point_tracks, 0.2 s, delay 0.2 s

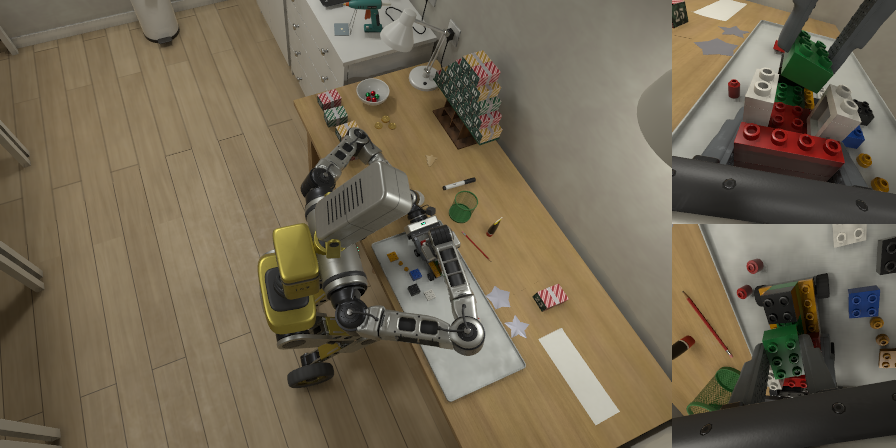R 344 101 1493, 21 30 93, -89 45 5, 31. L 335 101 1567, 36 92 -15, -92 33 -20, 64. Base. Camera 1454, 2 -48 -88
0: (439.7, 244.1, 1.381)
1: (446.5, 250.2, 1.492)
2: (432.6, 257.1, 1.494)
10: (418.6, 220.4, 1.585)
11: (421.3, 256.5, 1.559)
12: (442.6, 248.2, 1.576)
base: (0.000, 0.000, 0.000)

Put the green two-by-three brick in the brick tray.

0: (445.0, 265.9, 1.347)
1: (443.0, 275.0, 1.459)
2: (437.3, 277.5, 1.458)
10: (418.6, 220.4, 1.585)
11: (422.7, 256.0, 1.560)
12: (441.4, 248.7, 1.574)
